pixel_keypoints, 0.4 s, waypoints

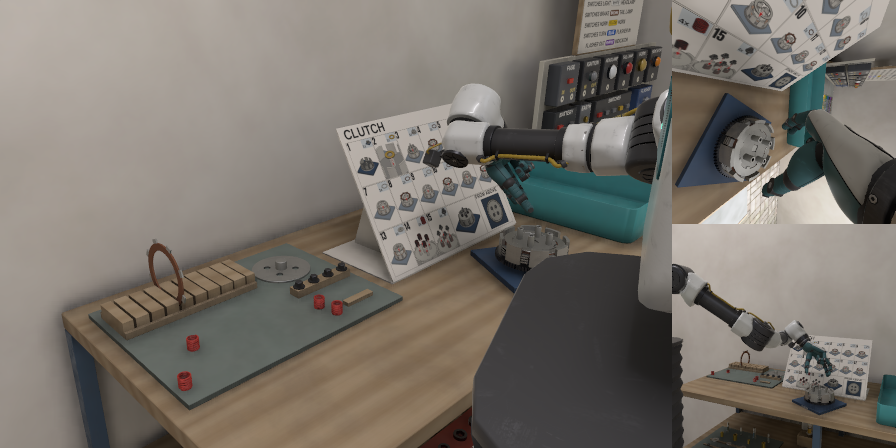R 343 -43 1108, 59 80 10, 13 -22 97, 90, tips 15 -6 125, 24 99 125, 6 99 125, -10 40 66, -21 39 60. Base. Camera 512, -1 -93 -37

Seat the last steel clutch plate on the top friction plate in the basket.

R680380484681489529706450495t500500500i500500500m500500500r500500500l500500500 B500500500
